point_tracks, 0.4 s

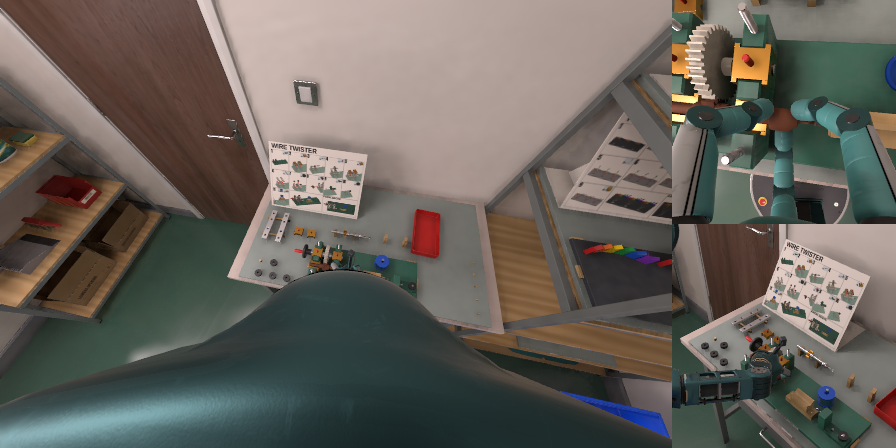R 32 175 855, -4 -9 100, 79 61 9, 20, tips 0 -20 151, 14 8 151, -16 9 152. Base. Camera 921, 0 -50 -87
0: (346.2, 279.6, 0.735)
1: (339.2, 265.8, 0.853)
2: (347.4, 272.1, 0.856)
3: (0.000, -0.020, 0.151)
4: (0.014, 0.008, 0.151)
5: (-0.016, 0.009, 0.152)
base: (0.000, 0.000, 0.000)

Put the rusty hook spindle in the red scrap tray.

0: (346.4, 279.0, 0.727)
1: (340.9, 266.0, 0.845)
2: (346.0, 270.1, 0.847)
3: (0.000, -0.002, 0.141)
4: (-0.010, -0.005, 0.135)
5: (0.010, -0.006, 0.134)
